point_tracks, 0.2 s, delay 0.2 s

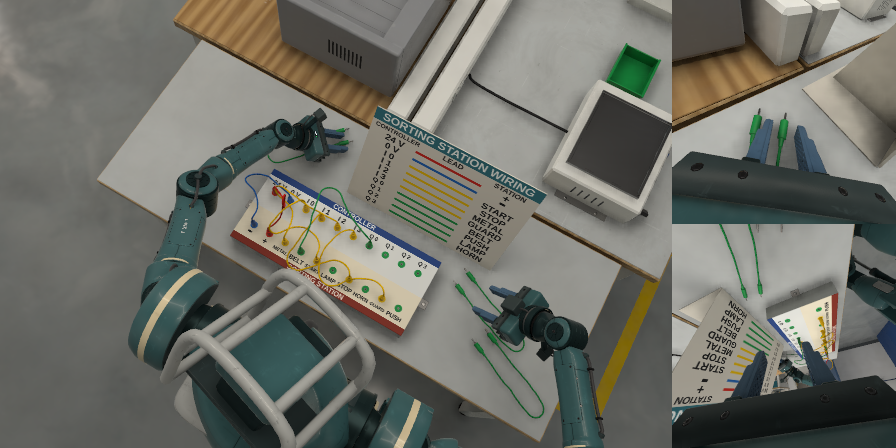R 325 166 1299, -49 -20 85, -67 71 -22, 49. L 13 -219 1625, 74 1 67, 24 93 -27, 31. Base. Camera 1511, 1 -28 -96
0: (528.6, 318.7, 1.197)
1: (496.1, 288.4, 1.307)
2: (476.3, 312.3, 1.292)
10: (305.2, 136.9, 1.544)
11: (342.2, 150.1, 1.618)
12: (337.7, 133.1, 1.632)
base: (0.000, 0.000, 0.000)

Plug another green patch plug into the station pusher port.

0: (528.6, 318.5, 1.197)
1: (496.0, 288.2, 1.307)
2: (476.3, 312.1, 1.292)
10: (305.5, 136.8, 1.545)
11: (340.8, 145.0, 1.623)
12: (339.1, 138.3, 1.628)
